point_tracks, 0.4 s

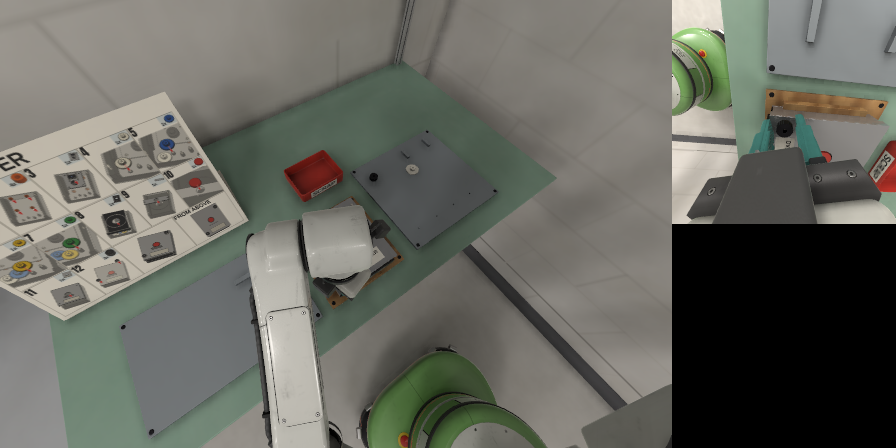R 5 115 483, 1 43 90, -77 -57 28, 33. Base. Head -34 64. Camera 540, 0 -44 -90
0: (337.5, 263.8, 0.375)
1: (347.9, 288.8, 0.476)
2: (327.4, 272.0, 0.491)
base: (0.000, 0.000, 0.000)
head: (-0.602, 1.119)

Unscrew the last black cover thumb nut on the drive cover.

0: (338.1, 263.9, 0.375)
1: (342.8, 293.0, 0.473)
2: (333.1, 268.2, 0.494)
